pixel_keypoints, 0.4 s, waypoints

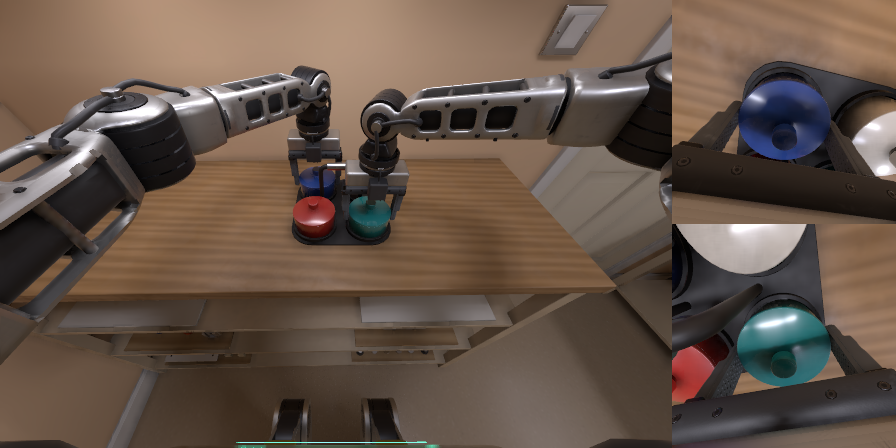R 73 -24 493, 0 67 74, 100 0 0, 91. L -47 -114 570, 0 67 74, 100 0 0, 91. Base. Head 0 48. Camera 1276, 0 -67 -74

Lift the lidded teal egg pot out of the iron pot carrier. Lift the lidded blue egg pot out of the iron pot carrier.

R553395435518469454566475439 L465344452491416469450421451 B500500500 E500500
